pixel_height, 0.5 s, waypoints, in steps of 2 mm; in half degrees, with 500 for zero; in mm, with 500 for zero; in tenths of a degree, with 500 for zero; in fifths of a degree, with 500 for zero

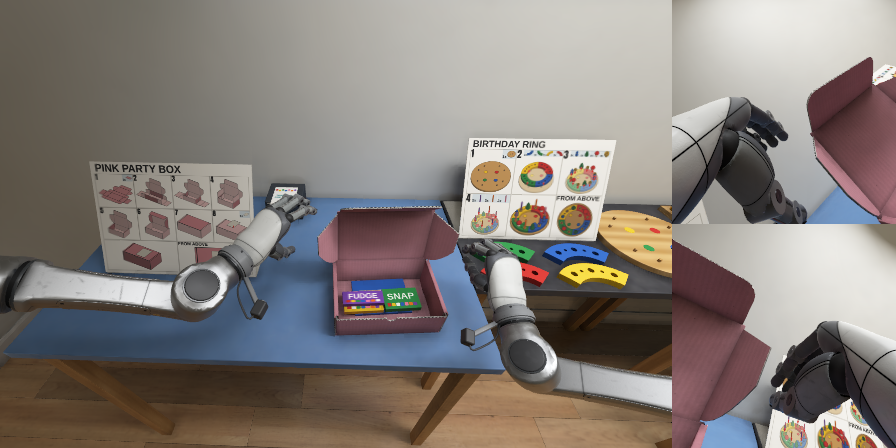R 297 475 427, -9 49 87, 17 -85 49, 5, tips 17 40 134, 25 61 135, 7 61 136, -11 61 132. L -76 412 444, 39 61 69, -38 79 -48, 81, tips 11 -3 134, 25 -99 136, 7 -100 135, -11 -100 132. Base. Head 0 41. Camera 1429, 0 66 75, 100 0 0

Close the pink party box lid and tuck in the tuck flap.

R465246480500500500500t500500500i500500500m500499500r500500500 L315215517496518506501t500500500i500500500m500500500r500500500
